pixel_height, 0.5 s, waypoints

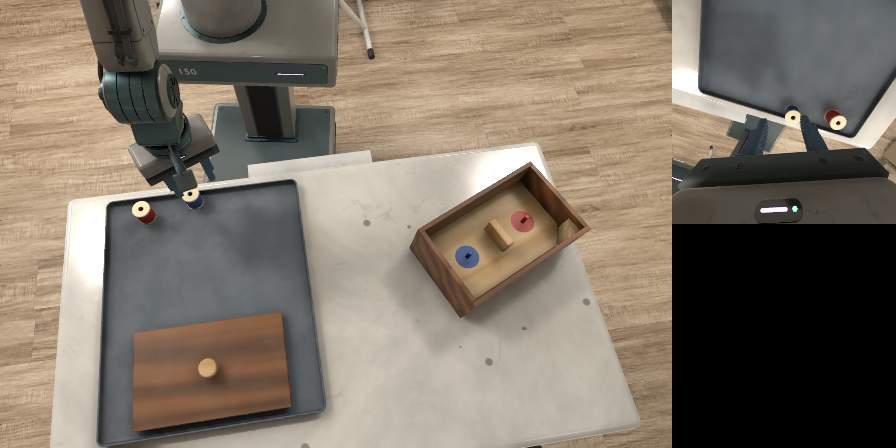R -224 679 356, 1 100 0, -85 0 -53, 46. Camera 772, 1 92 38, 100 -1 0

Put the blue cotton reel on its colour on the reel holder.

R183184071500500501500
